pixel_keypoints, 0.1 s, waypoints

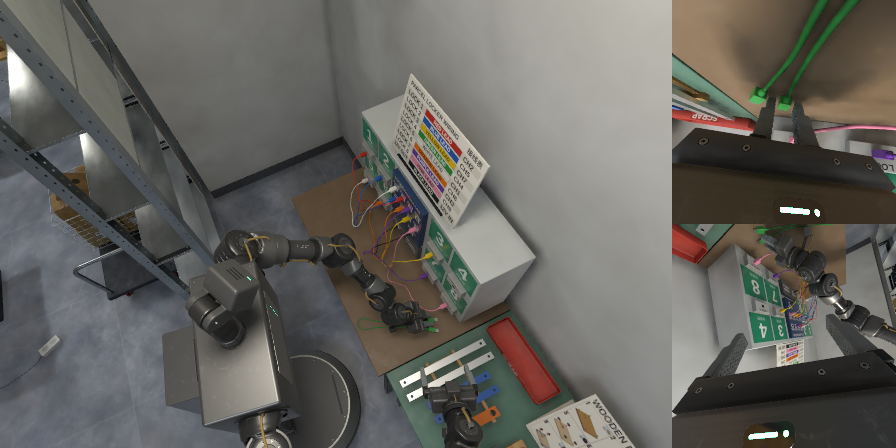R 303 411 1170, 2 -43 90, -99 8 6, 110. L 359 371 1623, 73 24 64, -15 -85 50, 24. Base. Camera 1643, -10 -49 -86

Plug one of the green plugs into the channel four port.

R617770500 L572636501590633501593649501 B500500500
